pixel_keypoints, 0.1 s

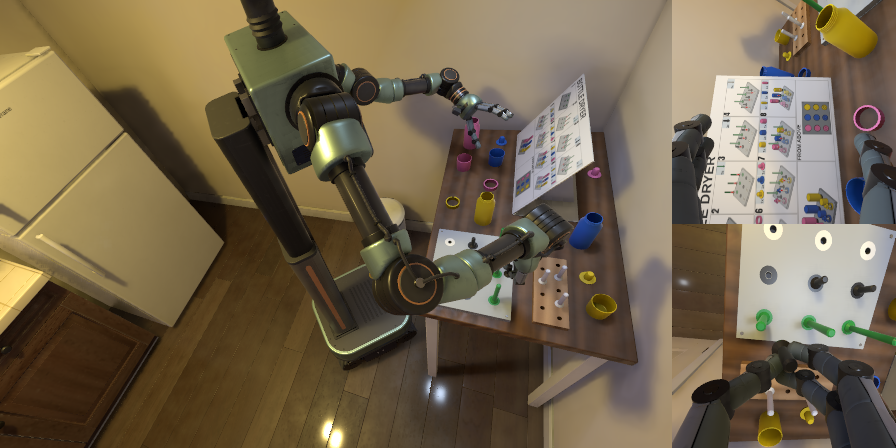R 453 118 839, 20 48 86, 11 -88 46, 0, tips 0 -8 144, 12 11 147, -12 -2 143. L 521 -313 1098, 57 79 -22, -25 42 87, 126, tips 0 75 145, 12 -74 147, -12 -74 147. Base. Camera 994, -23 -60 -77

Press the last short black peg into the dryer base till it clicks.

R671533522660566520659556520t500516491i500479491m500494497 L630322500
